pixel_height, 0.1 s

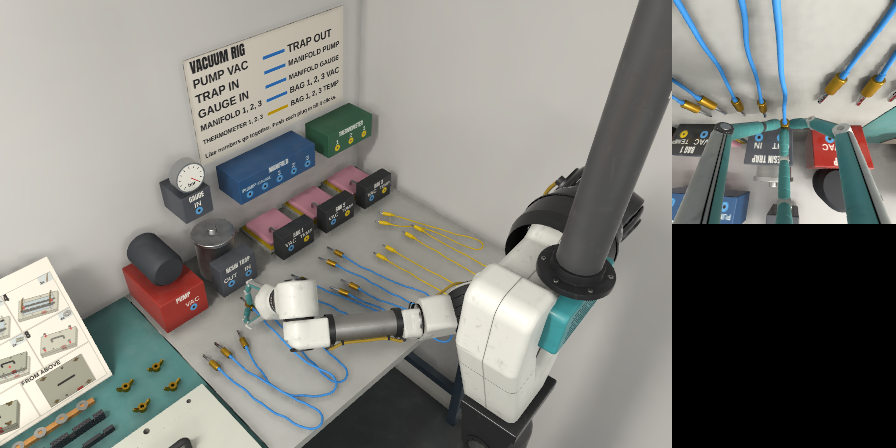R -205 1053 952, -44 69 57, -90 -33 -30, 9, tips 0 -12 199, 11 8 199, -6 4 197. Base. Camera 1101, 0 64 77, 100 0 0

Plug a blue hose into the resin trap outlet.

R248299047500498501491t500507497i491490496m504498499
